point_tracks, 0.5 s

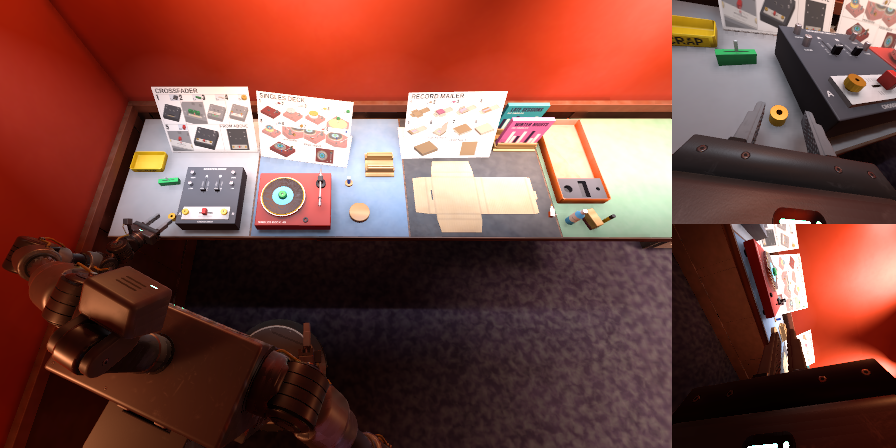R -98 347 1071, -6 -88 46, -1 -46 -89, 10. L -729 -20 1342, 37 -58 72, 92 36 -17, 52. Base. Camera 1273, -1 -41 -91
0: (306.5, 365.0, 1.016)
1: (306.3, 326.9, 1.084)
2: (305.5, 325.3, 1.058)
10: (138.8, 235.7, 1.255)
11: (169.0, 221.4, 1.335)
12: (155.0, 215.2, 1.348)
base: (0.000, 0.000, 0.000)

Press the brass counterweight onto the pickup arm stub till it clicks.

0: (306.6, 365.2, 1.015)
1: (306.3, 327.1, 1.084)
2: (305.5, 325.5, 1.058)
10: (138.9, 235.1, 1.255)
11: (168.9, 220.5, 1.336)
12: (154.7, 214.6, 1.348)
